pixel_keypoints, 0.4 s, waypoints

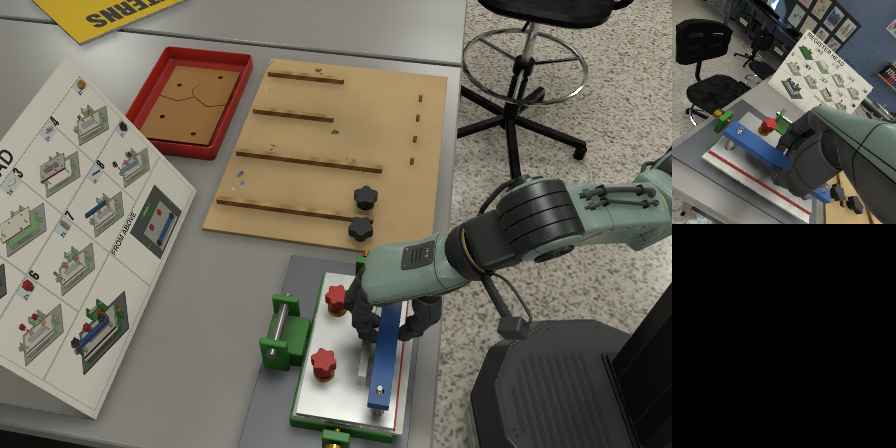R 69 135 789, -5 63 77, -98 -17 7, 20, tips 20 37 148, 31 76 150, 8 76 149, -13 52 68. Base. Camera 1705, 0 -64 -77

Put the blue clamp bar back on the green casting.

R563580505561660505542655504t503528490i498486496m499486494r500500500 B500500500
